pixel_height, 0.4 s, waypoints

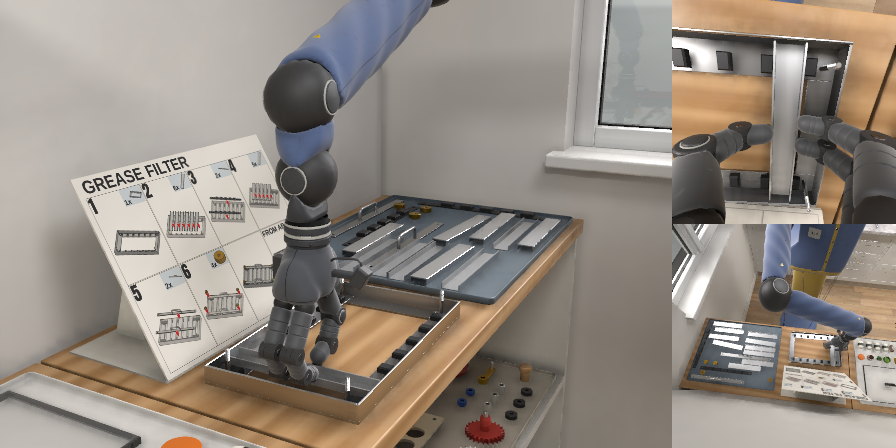R -39 464 914, 0 100 0, -46 0 -89, 26, tips 0 -24 159, 15 24 160, -15 24 160. Base. Camera 488, 0 28 96, 100 1 0

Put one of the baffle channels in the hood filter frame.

R309375013500500500485t500512493i500490495m500490495
